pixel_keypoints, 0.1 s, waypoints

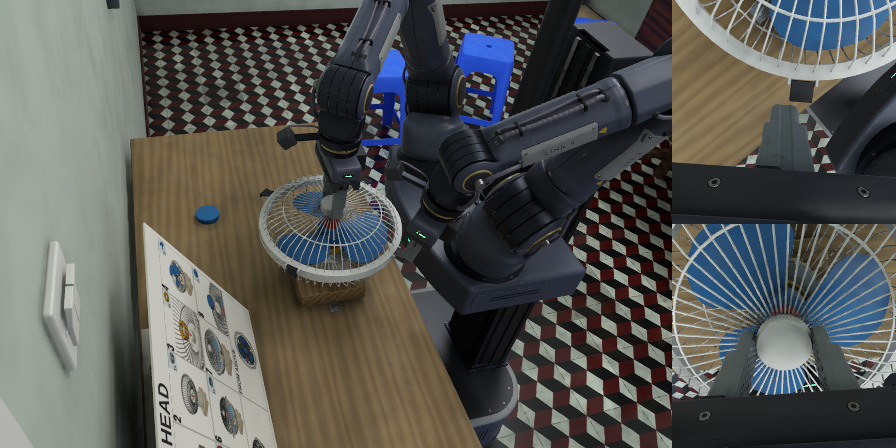R -6 -38 1000, -8 71 70, -27 -69 67, 43. L 126 47 957, -26 61 75, 49 -59 64, 0. Base. Camera 1678, 9 -71 -70

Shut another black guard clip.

R502385501499479507492455493 L600472519575532517570543517 B500500500
